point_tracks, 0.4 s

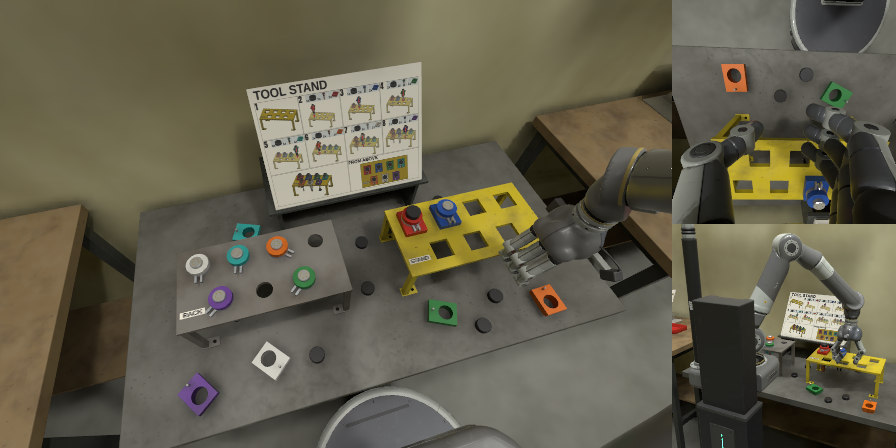R 430 86 682, -2 54 84, -97 19 -14, 54, tips 0 -40 176, 30 37 178, 0 37 178, -30 37 178. Base. Camera 839, 0 -54 -84
0: (567.6, 234.4, 0.581)
1: (547.1, 258.9, 0.687)
2: (517.3, 266.0, 0.677)
3: (0.000, -0.040, 0.176)
4: (0.030, 0.037, 0.178)
5: (0.000, 0.037, 0.178)
6: (-0.030, 0.037, 0.178)
base: (0.000, 0.000, 0.000)

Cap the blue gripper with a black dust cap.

0: (549.4, 256.7, 0.641)
1: (533.4, 276.6, 0.746)
2: (505.7, 283.4, 0.736)
3: (0.000, -0.039, 0.176)
